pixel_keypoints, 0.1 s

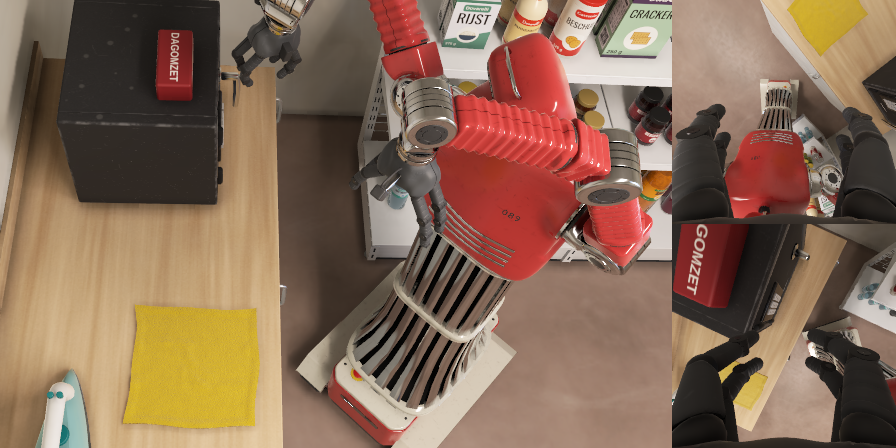R -144 -300 1571, -30 39 87, 85 -30 43, 53, tips 18 -35 147, 18 34 147, -18 34 147, -18 -34 147. L 97 -31 1295, -12 50 86, -74 -62 26, 126, tips 18 74 147, 18 -74 147, -18 -74 147, -18 74 147. Camera 2513, 12 -50 -86

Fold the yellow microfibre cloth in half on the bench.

R472227496438287494466272495t500501500i500499500m500499500r500501500 L574406500525428500594512500
